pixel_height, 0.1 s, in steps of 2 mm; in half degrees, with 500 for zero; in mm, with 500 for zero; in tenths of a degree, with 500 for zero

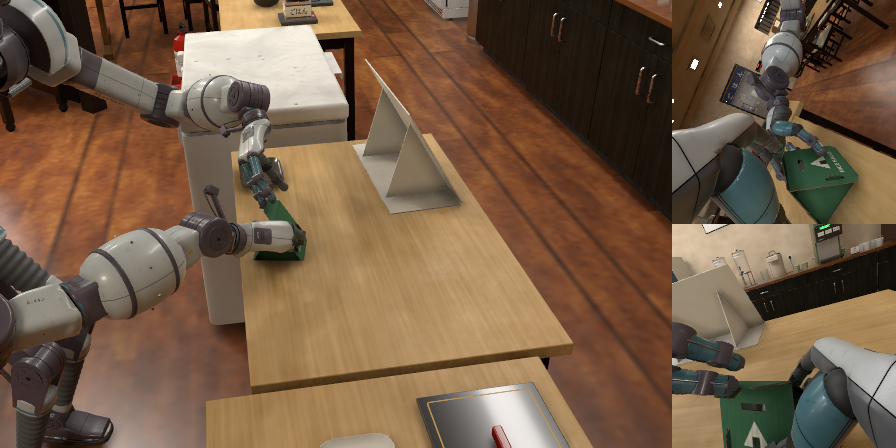R -154 870 1354, 3 67 74, 100 0 -4, 48, tips 22 11 153, 21 103 153, 9 56 79. L -165 795 1454, 48 81 -34, 21 27 94, 119, tips 22 14 152, 30 -133 152, 6 -130 154. Base. Camera 1674, -1 52 85, 100 3 0

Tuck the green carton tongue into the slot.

R277241402500500500485t499511499i501489499m500500500 L275193436501500495500t500500500i501501501m500500500 B500500500
